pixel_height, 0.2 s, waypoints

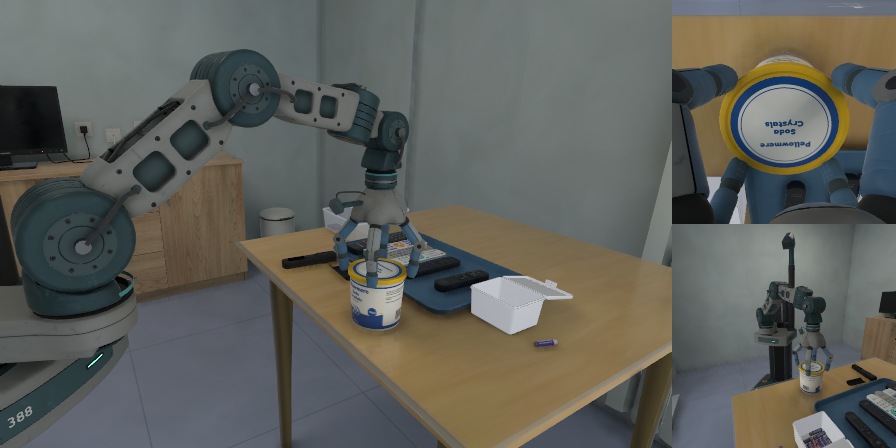R 85 326 771, 0 100 0, 24 0 97, 111, tips 0 -64 157, 65 0 158, 0 66 157, -65 0 157. Camera 443, 0 30 95, 100 -1 0

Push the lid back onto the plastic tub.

R376268110500500500485t500518499i474503498m501472497r527503497
